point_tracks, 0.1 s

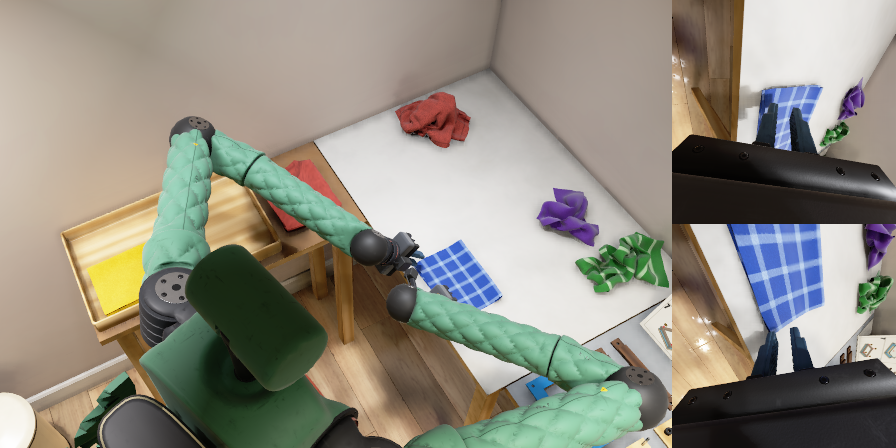R 284 212 1749, 62 16 77, 63 -68 -37, 18. L 207 89 1838, 62 16 77, 63 -68 -37, 18. Base. Camera 1620, -4 -57 -82
0: (425.2, 305.5, 1.657)
1: (445.3, 314.0, 1.756)
2: (456.0, 304.2, 1.743)
10: (389.0, 251.6, 1.746)
11: (420.0, 252.7, 1.831)
12: (410.2, 262.4, 1.845)
base: (0.000, 0.000, 0.000)

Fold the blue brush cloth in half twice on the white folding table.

0: (429.7, 302.5, 1.662)
1: (449.1, 311.6, 1.762)
2: (460.6, 301.0, 1.747)
10: (393.8, 250.1, 1.749)
11: (424.9, 250.9, 1.834)
12: (414.3, 261.3, 1.849)
